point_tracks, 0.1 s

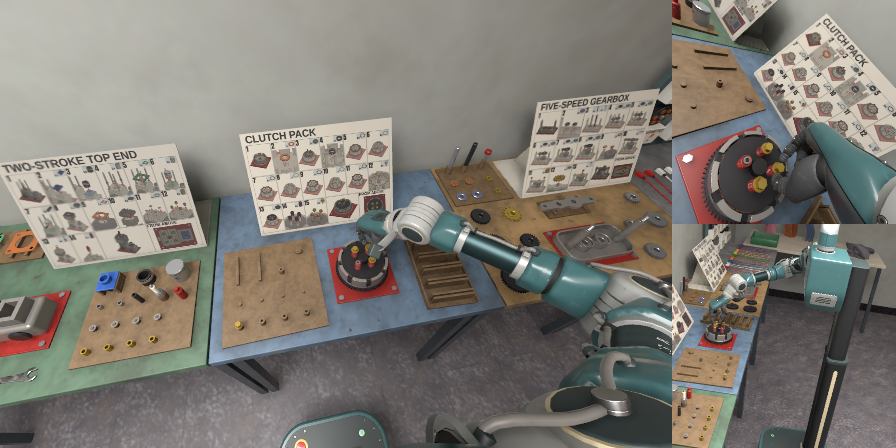R 86 55 742, 2 60 80, -65 -60 47, 9, tips 15 30 124, 16 64 125, 7 44 67, -10 41 60, -22 40 54. Base. Head -11 53. Camera 1528, 0 -60 -80
0: (372.0, 215.4, 0.646)
1: (372.1, 247.7, 0.735)
2: (364.2, 240.6, 0.749)
3: (0.015, 0.030, 0.124)
4: (0.016, 0.064, 0.125)
5: (0.007, 0.044, 0.067)
6: (-0.010, 0.041, 0.060)
7: (-0.022, 0.040, 0.054)
base: (0.000, 0.000, 0.000)
head: (-0.192, 0.924)

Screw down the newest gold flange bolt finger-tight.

0: (372.5, 215.0, 0.646)
1: (373.1, 246.0, 0.738)
2: (363.1, 241.3, 0.747)
4: (0.015, 0.063, 0.125)
5: (0.006, 0.044, 0.072)
6: (-0.010, 0.039, 0.063)
7: (-0.021, 0.039, 0.058)
